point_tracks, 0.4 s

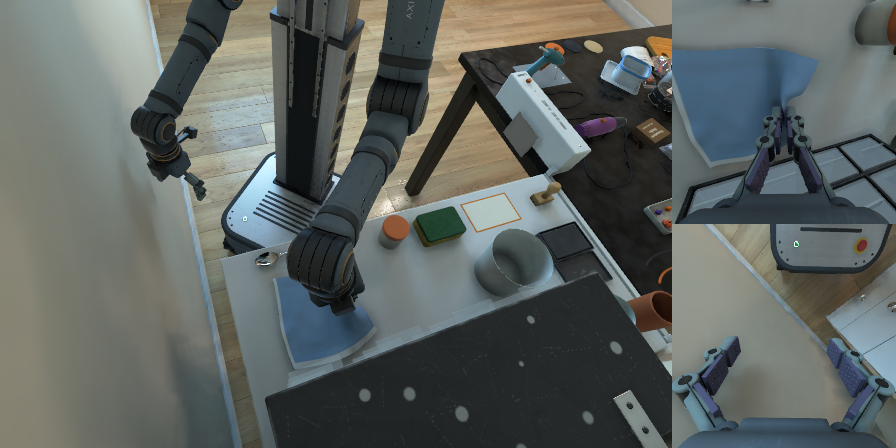R -398 -93 915, -13 47 87, 90 43 -10, 106. L 16 130 628, 15 38 91, 94 -34 -1, 4. Camera 1450, 13 -47 -87
0: (168.1, 158.1, 0.810)
1: (160.6, 177.1, 0.921)
2: (202.2, 197.5, 0.909)
10: (333.6, 280.0, 0.519)
11: (350.3, 293.6, 0.628)
12: (337.7, 298.2, 0.628)

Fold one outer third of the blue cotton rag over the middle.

0: (166.6, 155.4, 0.801)
1: (159.2, 175.0, 0.912)
2: (201.2, 195.5, 0.900)
10: (333.8, 279.5, 0.518)
11: (349.4, 293.8, 0.627)
12: (338.8, 297.6, 0.627)
